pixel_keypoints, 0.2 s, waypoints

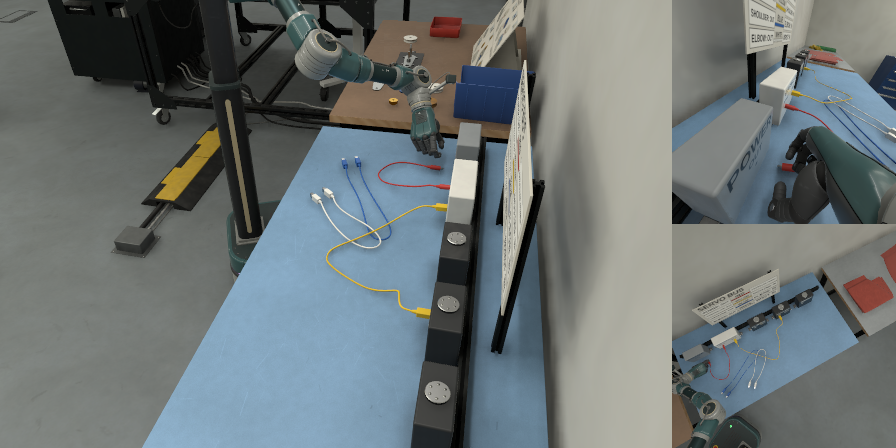R 301 -201 1520, 46 78 41, -28 57 -77, 21, tips 17 22 106, 17 71 108, 6 44 77, -10 41 66, -22 39 60. Base. Camera 845, -3 -78 -63

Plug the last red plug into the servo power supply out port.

R585338500603388496601395500t500500501i500500500m500499497r500500500l500500500 B500500500
